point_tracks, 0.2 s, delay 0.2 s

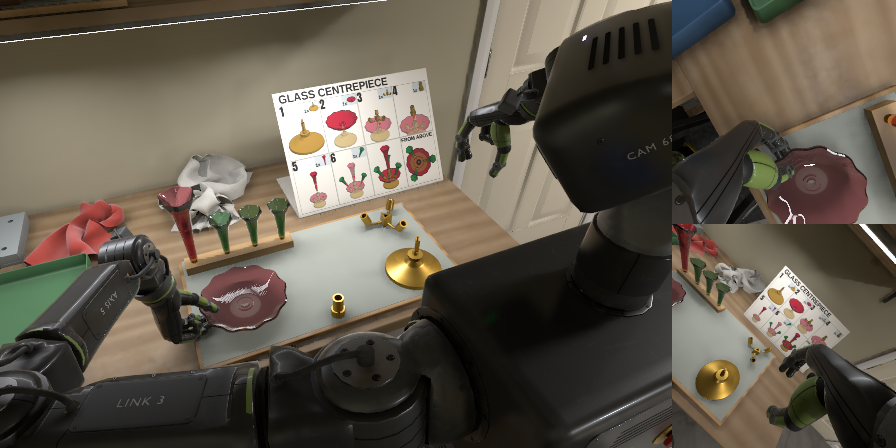R 261 -113 818, 0 77 63, -56 -52 64, 52, tips 15 15 124, 23 82 125, 6 81 125, -10 40 66, -21 39 59. L -233 164 831, 65 16 75, 48 -85 -23, 11, tips 15 -39 125, 24 -66 126, 7 -66 126, -10 -40 66, -21 -39 60. Base. Camera 700, 0 -77 -63
0: (493.7, 98.2, 0.742)
1: (494.7, 169.8, 0.795)
2: (464.2, 152.6, 0.841)
3: (0.015, 0.015, 0.124)
4: (0.023, 0.082, 0.125)
5: (0.006, 0.081, 0.125)
6: (-0.010, 0.040, 0.066)
7: (-0.021, 0.039, 0.059)
10: (146.6, 310.8, 0.742)
11: (212.4, 304.9, 0.828)
12: (205.4, 318.5, 0.835)
13: (0.015, -0.039, 0.125)
14: (0.024, -0.066, 0.126)
15: (0.007, -0.066, 0.126)
16: (-0.010, -0.040, 0.066)
17: (-0.021, -0.039, 0.060)
base: (0.000, 0.000, 0.000)

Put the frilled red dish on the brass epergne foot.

0: (524.1, 110.1, 0.783)
1: (516.5, 173.5, 0.847)
2: (498.6, 164.5, 0.871)
3: (0.016, 0.031, 0.122)
4: (0.023, 0.069, 0.125)
5: (0.006, 0.069, 0.124)
6: (-0.010, 0.040, 0.064)
10: (146.6, 310.7, 0.742)
11: (211.2, 307.4, 0.829)
12: (206.7, 316.0, 0.834)
13: (0.018, -0.066, 0.111)
14: (0.022, -0.051, 0.121)
15: (0.005, -0.052, 0.120)
16: (-0.010, -0.040, 0.063)
17: (-0.020, -0.039, 0.057)
